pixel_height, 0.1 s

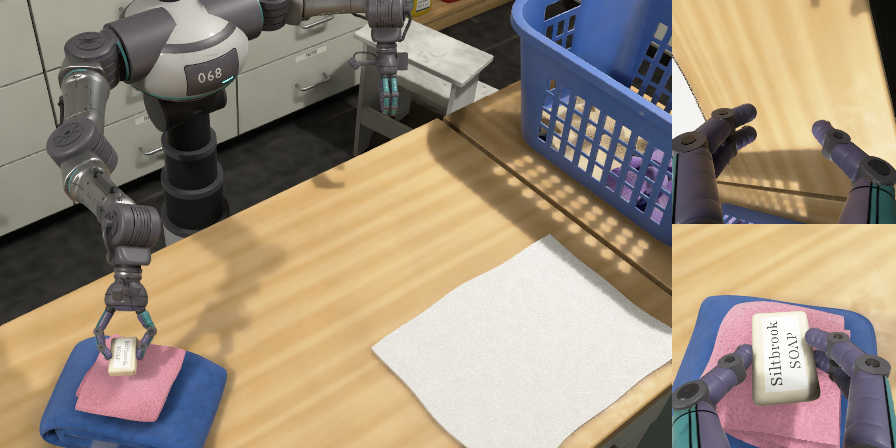R -239 953 687, -2 66 -75, -100 -8 -5, 30, tips 0 -22 96, 8 17 97, -8 20 97. L 142 936 1232, 7 87 -48, -12 49 87, 32, tips 0 22 96, 8 -21 97, -8 -21 97. Camera 1076, 4 71 70, 100 -5 0

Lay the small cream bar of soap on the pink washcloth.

R123354116500500500485t500510498i500495499m500489497 L386107139500500500501t500500500i500501500m500501500
